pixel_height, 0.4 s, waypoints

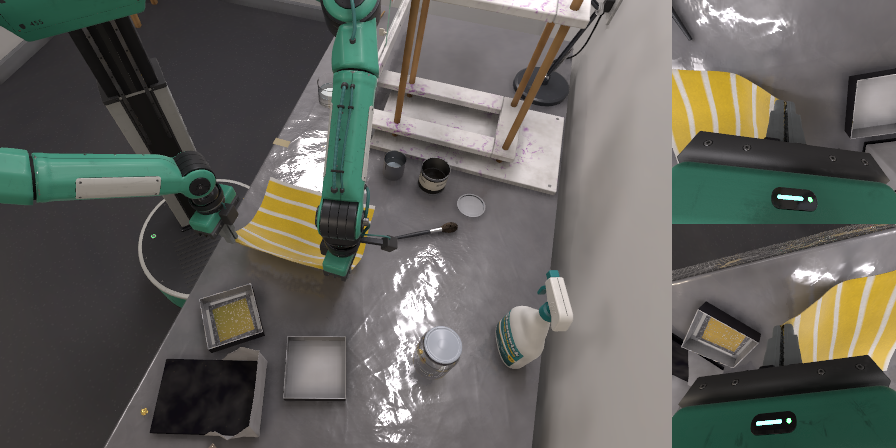R -251 849 479, 14 99 -10, 36 4 93, 3. L 11 850 390, 5 100 -3, -35 -1 -94, 3. Camera 948, -1 86 52, 100 1 0

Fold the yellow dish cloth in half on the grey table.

R221233145495500502503 L342271142503500516503
